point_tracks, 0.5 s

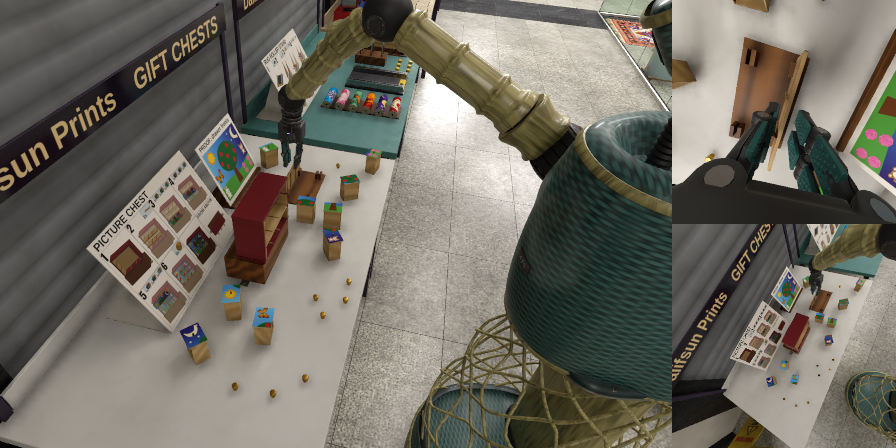R -152 -222 1562, -6 77 64, -97 -19 15, 23. Base. Camera 987, 5 -75 -66
0: (291.0, 128.2, 1.485)
1: (297.2, 160.3, 1.559)
2: (285.3, 158.2, 1.565)
base: (0.000, 0.000, 0.000)

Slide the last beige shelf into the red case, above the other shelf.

0: (290.8, 137.9, 1.505)
1: (296.7, 168.6, 1.582)
2: (285.9, 166.7, 1.587)
